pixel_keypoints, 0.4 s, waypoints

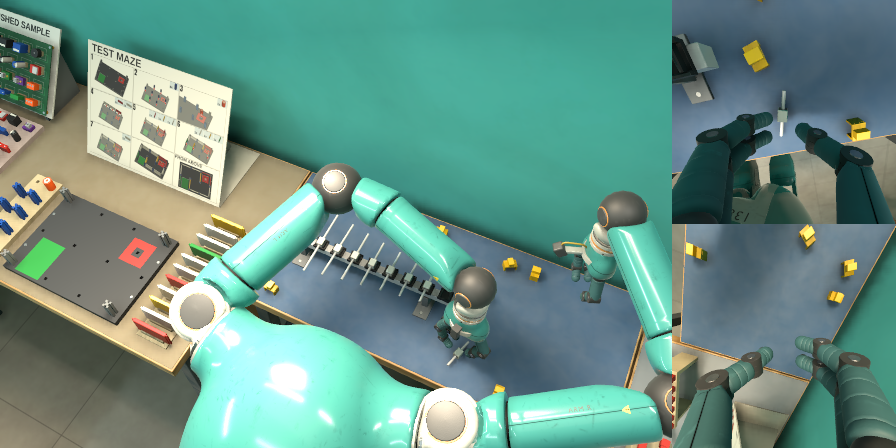R 470 116 1223, 5 57 82, 8 -82 56, 24, tips 0 -21 146, 12 20 147, -12 20 147. L 249 242 1290, 6 57 82, 73 54 -42, 24, tips 0 21 145, 12 -20 146, -12 -20 147. Base. Camera 1262, -5 -57 -82

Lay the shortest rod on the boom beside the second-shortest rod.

R763539500747603501744577499t500500500i500500500m500500500 L627647522631698519611675521t500499500i500500500m500500500 B500500500
